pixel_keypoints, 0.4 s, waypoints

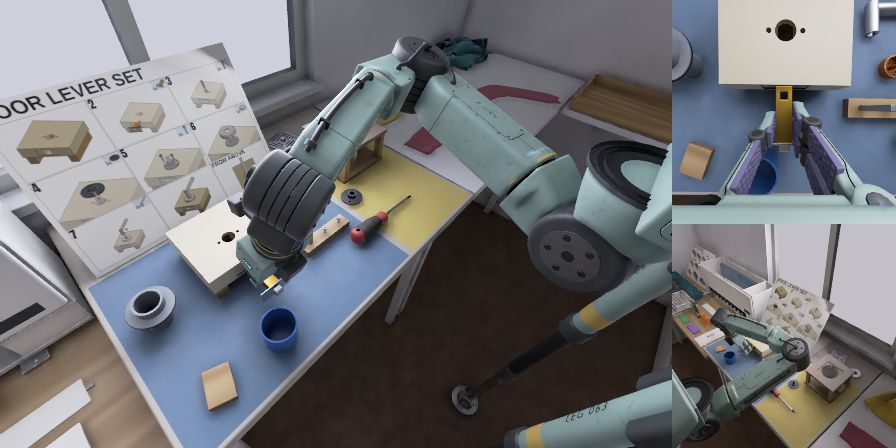R -117 80 512, -29 44 85, 68 -53 51, 19. Base. Camera 504, 4 -67 -75

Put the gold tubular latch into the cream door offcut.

R430519519409577508436548522 B500500500
